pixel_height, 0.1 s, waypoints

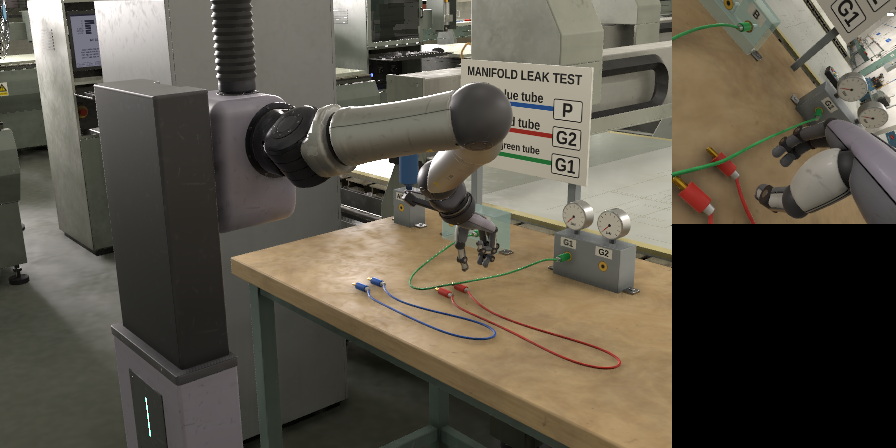R 235 502 1407, -1 100 2, 85 0 53, 30, tips 12 18 104, 20 61 105, 5 61 105, -8 34 55. Base. Camera 569, -1 29 96, 100 4 0

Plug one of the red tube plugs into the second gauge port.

R471271049500500499501t500499500i500501500m501501500r500500500 B500500500
